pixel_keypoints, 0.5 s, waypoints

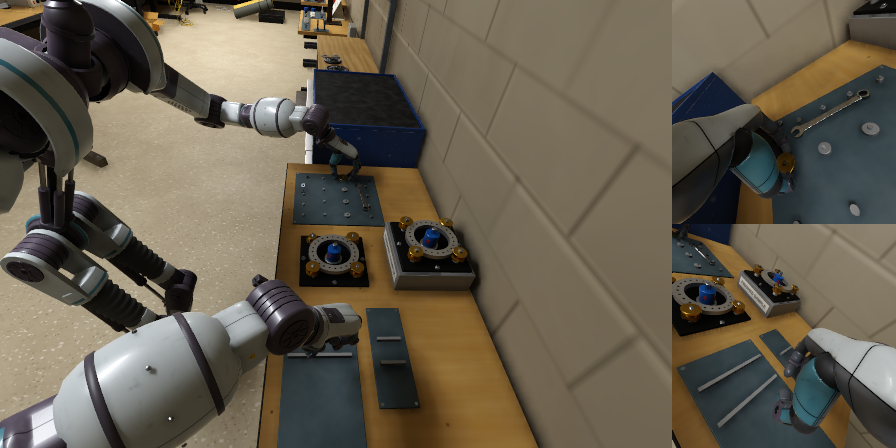R -12 257 692, -10 74 67, 88 -25 40, 10, tips 24 37 133, 26 79 135, 8 54 93. L 30 -193 1313, -8 75 66, -98 6 -18, 34, tips 22 -29 154, 34 -83 155, 9 -84 154. Base. Camera 1554, 8 -74 -66

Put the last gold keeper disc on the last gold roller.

R499633500486686498500675502t500500500i500500500m500500500 L509386499502427501511426498t501487497i499506498m500505498 B500500500
